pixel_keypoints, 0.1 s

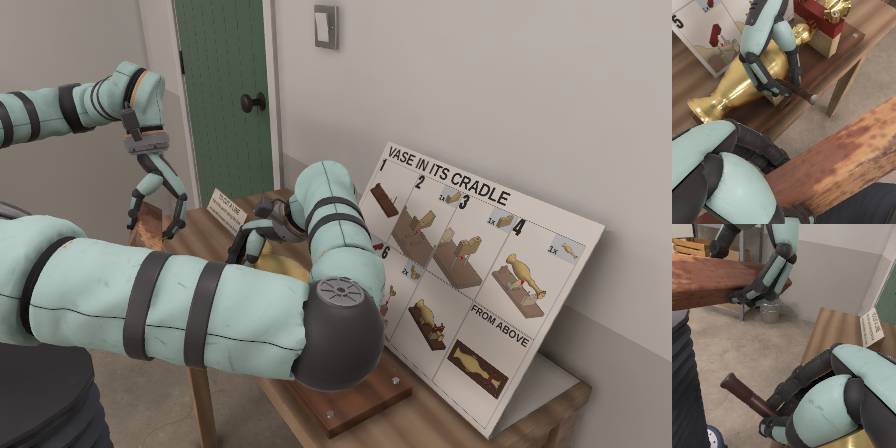R -154 75 748, -49 87 7, -50 -35 79, 6, tips 12 30 105, 17 48 105, 3 49 106. L -282 7 737, -39 91 -15, -76 -41 -50, 31, tips 11 -18 104, 18 -61 105, 3 -63 105. Base. Camera 522, 0 -90 -44

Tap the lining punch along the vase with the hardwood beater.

R435469498399576502395568495t500513496i499493497m500495498 L347399500301498505323512495t504471490i499519495m500511497 B500500500
